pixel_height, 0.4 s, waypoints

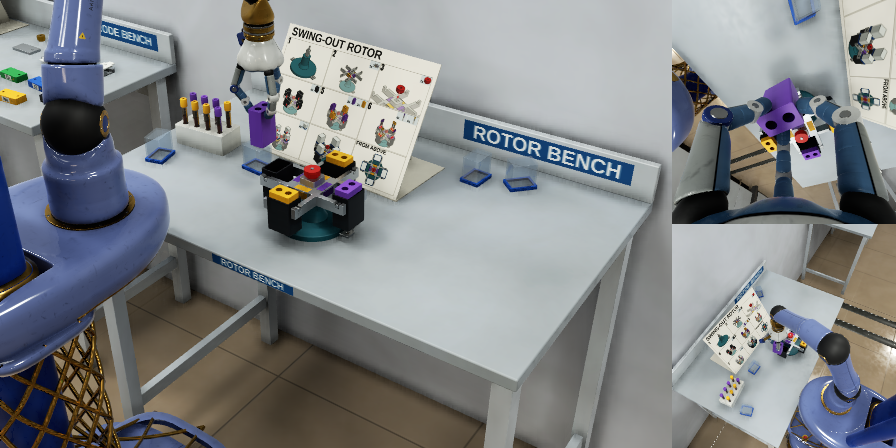R -152 728 1604, 0 100 1, 100 0 -4, 34, tips 0 -25 146, 21 12 146, -23 13 146. Base. Camera 943, 0 53 85, 100 1 0

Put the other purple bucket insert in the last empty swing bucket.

R276121199499508499485t500510497i491493496m512491494 B500500500
